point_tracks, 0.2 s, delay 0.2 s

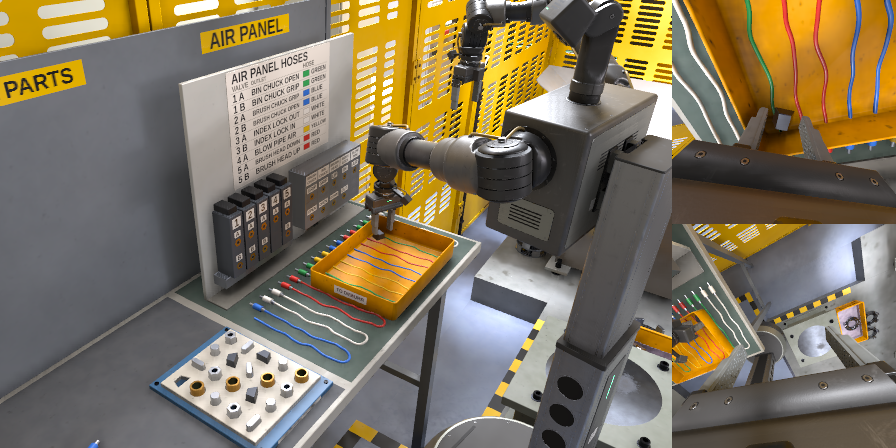R 417 -395 1840, -2 87 50, 70 -34 62, 110. L 144 13 1766, -2 87 50, -86 24 -45, 45. Base. Camera 936, 2 -87 -50
0: (469.0, 63.3, 1.780)
1: (452.3, 105.0, 1.800)
2: (474.9, 96.5, 1.881)
10: (383.8, 192.6, 1.706)
11: (372.6, 229.7, 1.751)
12: (389.9, 224.7, 1.780)
base: (0.000, 0.000, 0.000)

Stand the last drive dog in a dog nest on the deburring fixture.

0: (468.8, 63.3, 1.780)
1: (452.2, 104.9, 1.799)
2: (474.8, 96.5, 1.880)
10: (382.9, 200.3, 1.718)
11: (374.4, 236.2, 1.767)
12: (386.6, 232.6, 1.788)
